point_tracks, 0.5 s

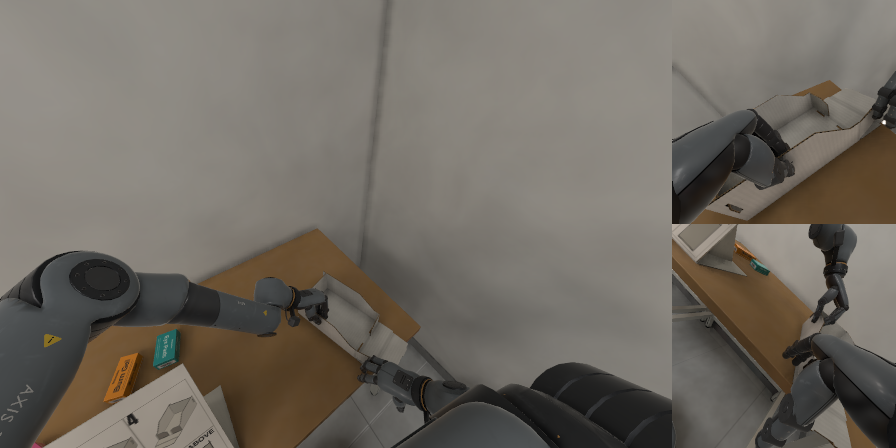R 121 447 603, -13 70 70, -78 -51 36, 96, tips 17 -13 122, 29 106 123, 6 107 124, -18 107 121. L -48 300 709, 19 86 48, -71 46 -54, 0, tips 17 -38 123, 24 -52 125, 6 -50 123, -13 -48 121. Base. Camera 759, 0 -77 -64
0: (393.9, 379.9, 0.519)
1: (399.0, 406.4, 0.582)
2: (362.1, 373.0, 0.624)
3: (0.017, -0.013, 0.122)
4: (0.029, 0.106, 0.123)
5: (0.006, 0.107, 0.124)
6: (-0.018, 0.107, 0.121)
10: (310.7, 290.7, 0.651)
11: (317.3, 319.8, 0.704)
12: (322.0, 315.5, 0.714)
13: (0.017, -0.038, 0.123)
14: (0.024, -0.052, 0.125)
15: (0.006, -0.050, 0.123)
16: (-0.013, -0.048, 0.121)
base: (0.000, 0.000, 0.000)

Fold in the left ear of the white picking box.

0: (391.3, 345.6, 0.578)
1: (396.2, 373.2, 0.641)
2: (362.7, 344.7, 0.683)
6: (-0.018, 0.108, 0.120)
10: (310.7, 292.6, 0.657)
11: (317.2, 321.6, 0.709)
12: (321.8, 317.3, 0.719)
13: (0.023, -0.079, 0.099)
14: (0.022, -0.027, 0.111)
15: (0.006, -0.040, 0.118)
16: (-0.012, -0.042, 0.118)
